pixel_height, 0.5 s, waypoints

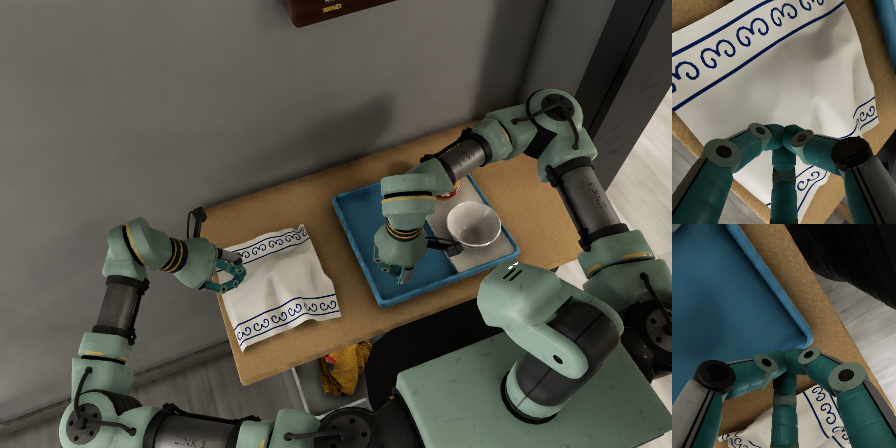R 69 902 478, -2 100 -1, -70 -2 -71, 0, tips 0 -5 145, 5 4 147, -5 4 147. L -244 939 500, 53 82 19, 77 -57 28, 0, tips 0 6 147, 5 -3 147, -5 -3 146. Base. Camera 1006, -4 84 54, 100 5 0

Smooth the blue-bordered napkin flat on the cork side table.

R416282105502491496547t500527479i464479463m536479463 L245281059499500498549t500469476i463521461m535520464 B500500500
